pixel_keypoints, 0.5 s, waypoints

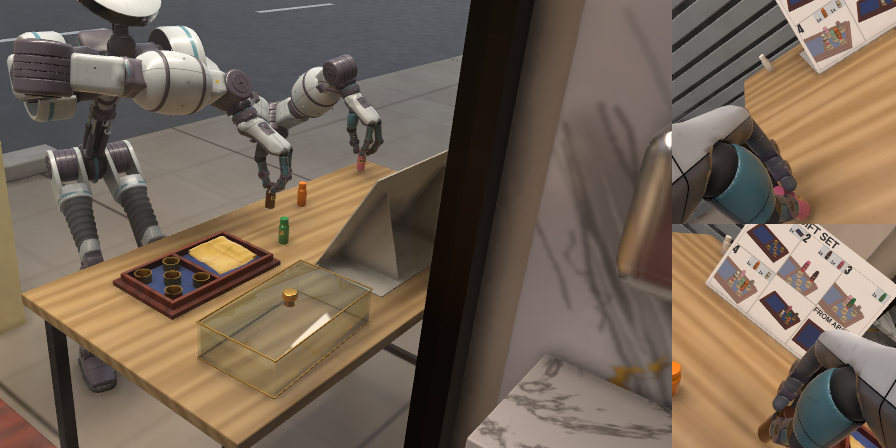R -163 -105 1784, -7 90 43, 86 27 -42, 10, tips 22 43 153, 30 72 155, 5 76 154. L 79 -232 2174, -7 90 43, -82 -30 49, 8, tips 22 -42 153, 30 -66 154, 5 -74 155. Camera 803, 7 -90 -43

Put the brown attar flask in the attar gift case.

R423353455419421455424424457t501509498i499493498m501496499 L528322496523377495527379497t500492498i500501499m501506498
